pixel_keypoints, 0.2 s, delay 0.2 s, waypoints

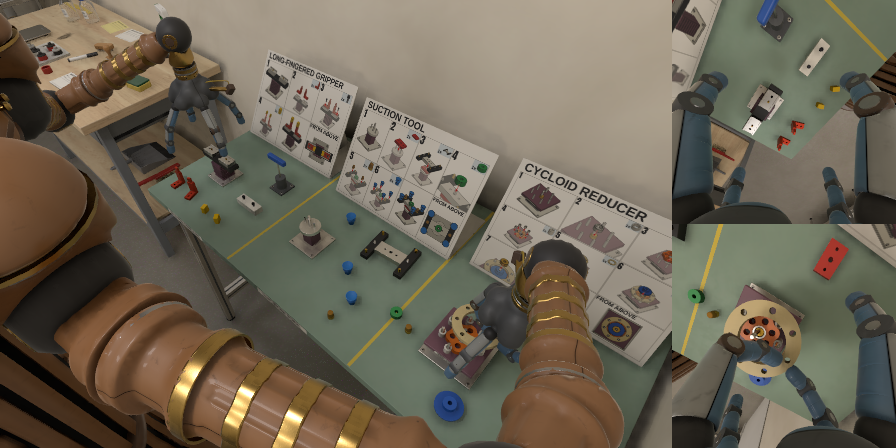R 318 234 830, 0 61 80, 53 68 -51, 14, tips 0 -16 163, 116 0 176, 0 17 163, -116 0 177. L -377 -265 1211, 5 68 73, 59 57 -57, 195, tips 0 110 179, 110 0 179, 0 -110 179, -110 0 179. Base. Camera 900, -6 -68 -73

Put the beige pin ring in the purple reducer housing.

R665638521641668515648681524t500516487i500500500m500477480r500500500 L359308500387389499357340500 B500500500
